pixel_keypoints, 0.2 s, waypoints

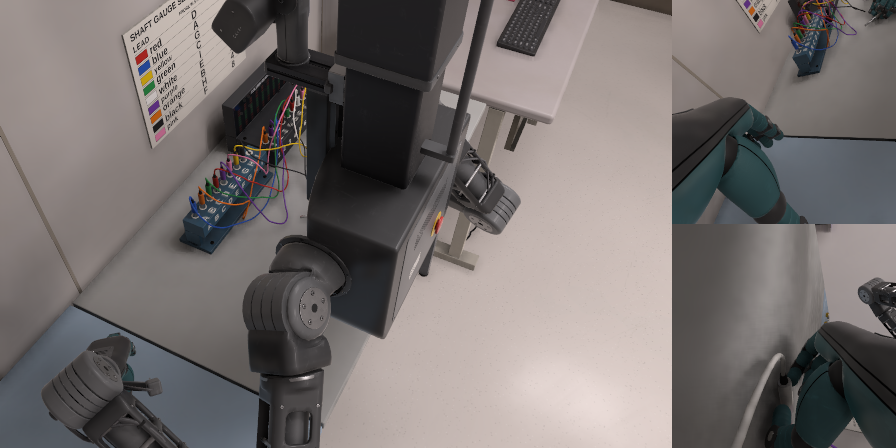R -46 -21 1529, -79 51 34, 21 74 -64, 12, tips 17 28 106, 17 66 108, 6 43 74, -10 40 66. L -334 256 980, -3 66 75, 24 74 -63, 96, tips 15 12 123, 21 -106 124, 4 -106 125, -13 -107 122. Base. Camera 1148, 3 -65 -76

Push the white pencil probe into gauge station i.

R519448500480481498482491502t500505500i501489500m500500499r500500499 L274679500 B500500500
